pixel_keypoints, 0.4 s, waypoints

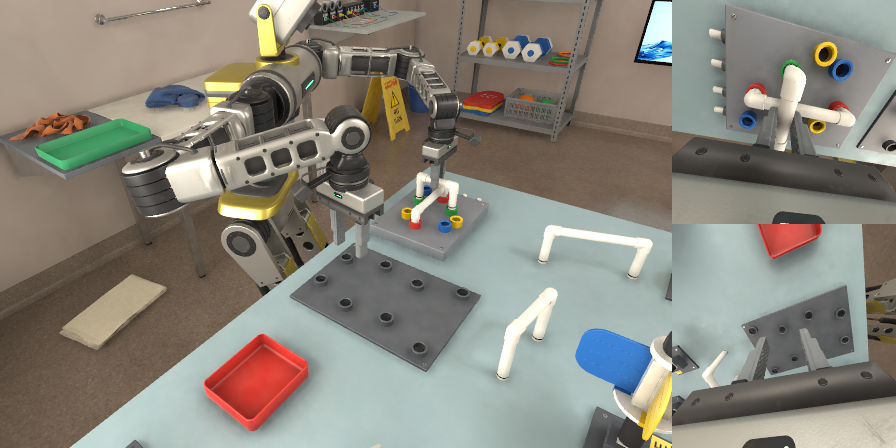R 25 34 775, 4 83 55, -69 -37 62, 44. L 274 -115 1203, 4 84 55, -62 45 -64, 19. Base. Camera 690, -4 -83 -55

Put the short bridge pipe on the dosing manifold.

R512437500 L602379505597443509601438499 B500500500
